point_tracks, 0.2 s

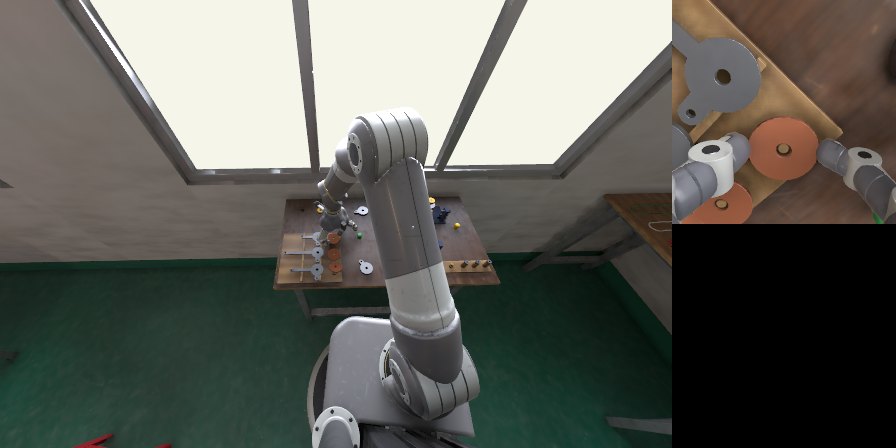R -10 55 954, 0 59 80, 73 -55 40, 48, tips 0 -37 176, 30 108 170, 0 34 178, -30 101 173. Base. Camera 1595, 0 -59 -81
0: (332.4, 218.7, 0.858)
1: (326.7, 240.6, 0.940)
2: (338.5, 231.4, 0.968)
3: (0.000, -0.037, 0.176)
4: (0.030, 0.108, 0.170)
5: (0.000, 0.034, 0.178)
6: (-0.030, 0.101, 0.173)
base: (0.000, 0.000, 0.000)

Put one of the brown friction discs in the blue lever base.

0: (332.3, 218.1, 0.854)
1: (328.0, 239.0, 0.940)
2: (337.2, 231.9, 0.962)
3: (0.000, -0.031, 0.175)
5: (0.000, 0.025, 0.176)
6: (-0.030, 0.097, 0.176)
